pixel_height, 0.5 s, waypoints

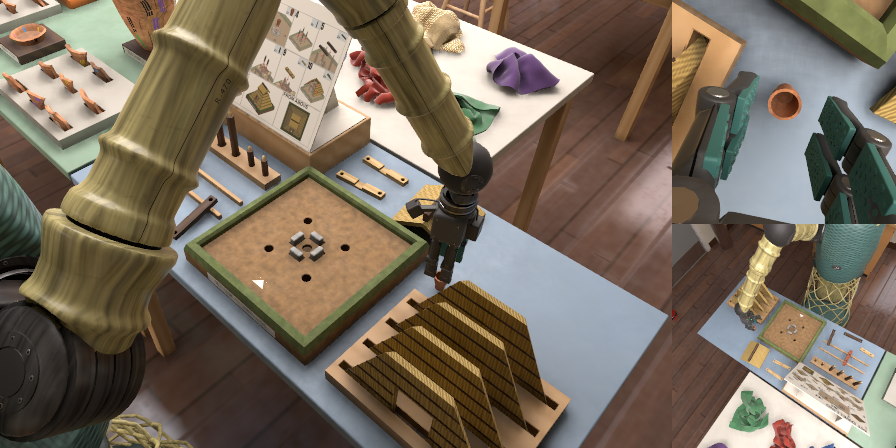R 207 830 705, -1 100 0, 48 0 88, 47. Base. Camera 877, 0 72 70, 100 0 0

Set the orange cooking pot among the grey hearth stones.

R441273009500500499500 B500500500
